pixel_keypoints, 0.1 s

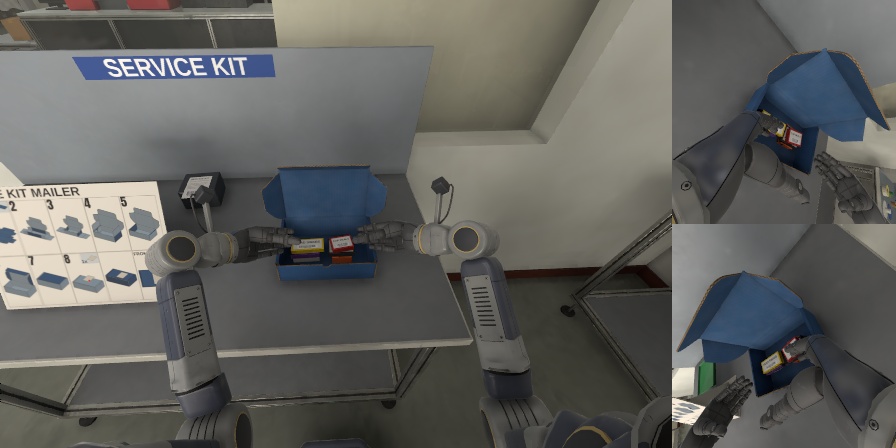R 56 25 615, -97 14 19, 17 -14 98, 96, tips 16 -13 123, 21 106 124, 4 107 125, -13 107 121, -28 104 103. L -100 31 607, 96 5 28, 27 12 -95, 96, tips 18 12 123, 21 -106 124, 4 -106 125, -12 -108 121, -28 -105 102. Base. Camera 1475, 0 -71 -71

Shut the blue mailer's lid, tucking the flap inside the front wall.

R579501499523520499527506499t500502501i500498501m500498500r500498500l500499500 L397512500456525499452510499t497498500i500502501m500502500r500503500l501501501
